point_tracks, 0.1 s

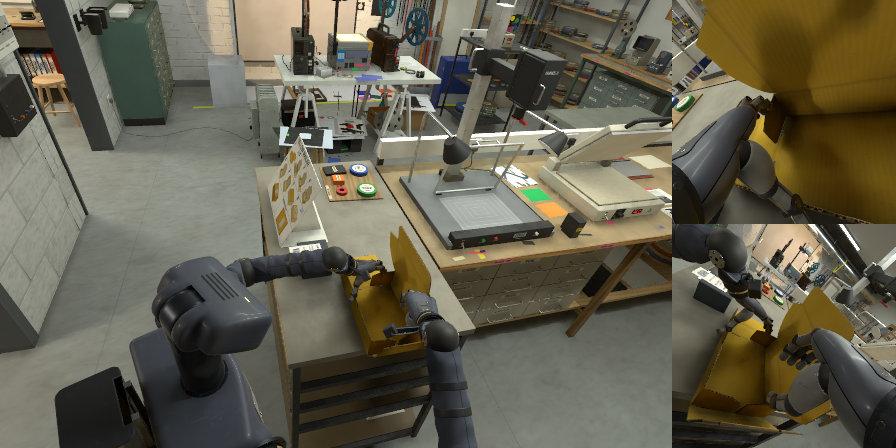R 188 246 998, -8 51 86, 0 -86 51, 49, tips 15 15 124, 21 79 125, 4 79 125, -12 79 122, -28 81 110. L 107 215 1233, 14 82 56, -70 48 -53, 96, tips 15 37 106, 21 -130 107, 4 -131 108, -12 -131 105, -31 -124 84. Base. Camera 1860, 8 -77 -63
0: (417.3, 300.1, 0.895)
1: (406.3, 327.6, 0.980)
2: (403.9, 302.4, 1.015)
3: (0.015, 0.015, 0.124)
4: (0.021, 0.079, 0.125)
5: (0.004, 0.079, 0.125)
6: (-0.012, 0.079, 0.122)
7: (-0.028, 0.081, 0.110)
10: (363.8, 260.3, 1.166)
11: (355.7, 298.1, 1.203)
12: (378.6, 278.0, 1.264)
13: (0.015, 0.037, 0.106)
14: (0.021, -0.130, 0.107)
15: (0.004, -0.131, 0.108)
16: (-0.012, -0.131, 0.105)
17: (-0.031, -0.124, 0.084)
base: (0.000, 0.000, 0.000)

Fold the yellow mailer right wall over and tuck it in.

0: (425.4, 311.1, 0.866)
1: (412.0, 334.0, 0.960)
2: (408.7, 306.8, 0.988)
7: (-0.028, 0.082, 0.110)
10: (363.9, 261.9, 1.169)
11: (356.1, 299.4, 1.207)
12: (378.8, 278.9, 1.267)
13: (0.016, 0.035, 0.107)
17: (-0.030, -0.125, 0.083)
